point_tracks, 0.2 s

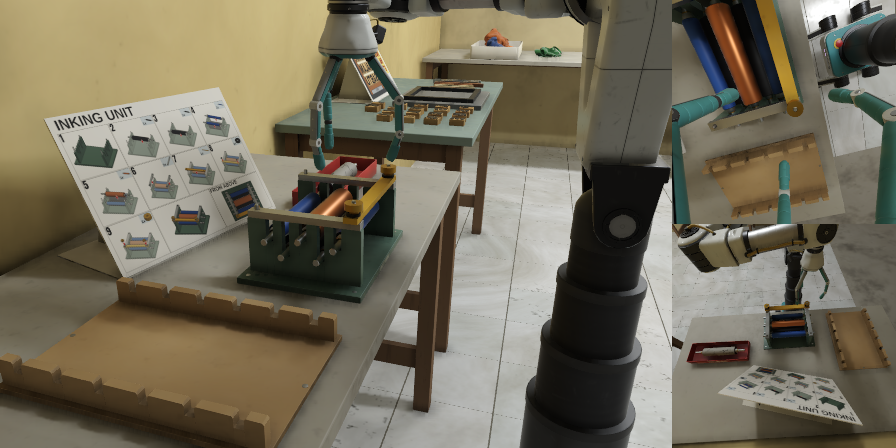R 17 -110 895, 0 93 37, 41 33 -85, 121, tips 0 -68 199, 58 34 200, -58 34 199. Camera 457, 0 -93 -37
0: (346.7, 72.0, 0.851)
1: (327.7, 141.8, 0.955)
2: (366.9, 162.9, 0.835)
3: (0.000, -0.068, 0.199)
4: (0.058, 0.034, 0.200)
5: (-0.058, 0.034, 0.199)

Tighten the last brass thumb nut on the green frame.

0: (337.8, 46.5, 0.860)
1: (316.7, 116.8, 0.977)
2: (362.3, 138.1, 0.831)
3: (0.000, -0.085, 0.199)
4: (0.073, 0.043, 0.200)
5: (-0.073, 0.043, 0.199)
